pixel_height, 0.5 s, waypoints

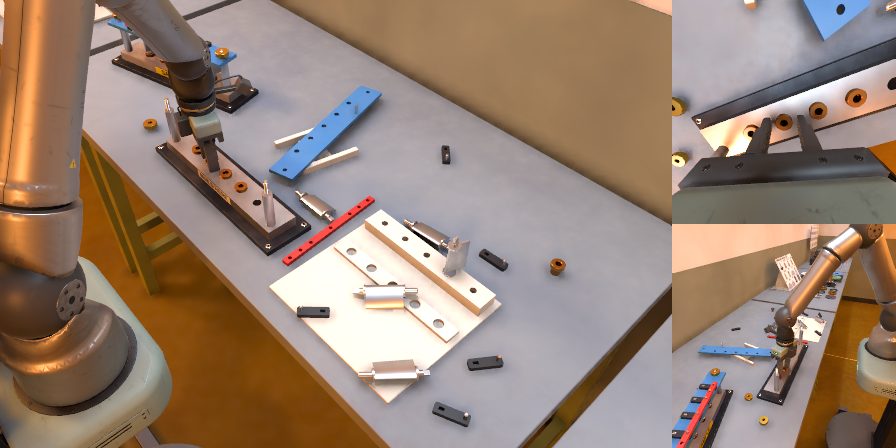R -249 738 892, 1 100 1, 43 0 -90, 36. Camera 782, 0 72 70, 100 1 0

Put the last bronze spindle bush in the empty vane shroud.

R228150078500500501503
